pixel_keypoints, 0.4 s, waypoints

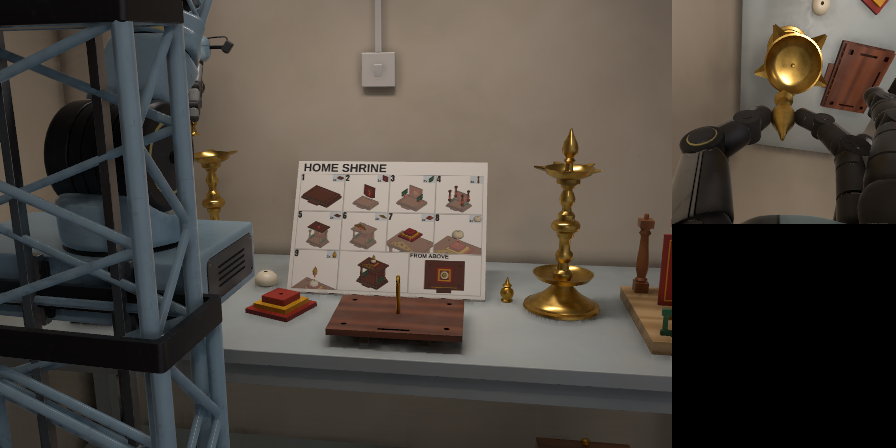R -328 -260 1615, 2 97 24, -6 25 -97, 24, tips 0 -26 175, 30 95 176, 0 21 178, -30 102 174. Camera 521, -2 -97 -25

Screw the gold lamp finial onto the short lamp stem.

R369265494372344490372347499t500514495i500501500m500478491r500507495
